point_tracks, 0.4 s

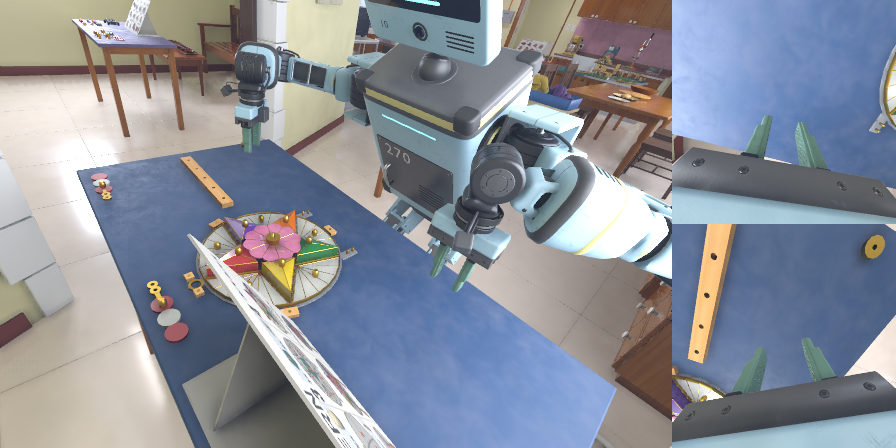R -245 -232 954, -14 80 58, 21 -55 81, 50. L 199 94 584, -14 80 58, -70 -49 51, 34. Base. Camera 495, 14 -80 -58
0: (250.6, 101.7, 0.884)
1: (245.9, 147.8, 0.926)
2: (256.0, 139.4, 0.982)
10: (471.8, 221.8, 0.514)
11: (433.4, 267.2, 0.598)
12: (459.7, 284.5, 0.570)
base: (0.000, 0.000, 0.000)

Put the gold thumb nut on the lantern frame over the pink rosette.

0: (246.1, 89.9, 0.970)
1: (242.1, 132.6, 1.012)
2: (251.4, 125.6, 1.068)
10: (471.6, 221.5, 0.514)
11: (433.2, 267.0, 0.598)
12: (459.6, 284.3, 0.570)
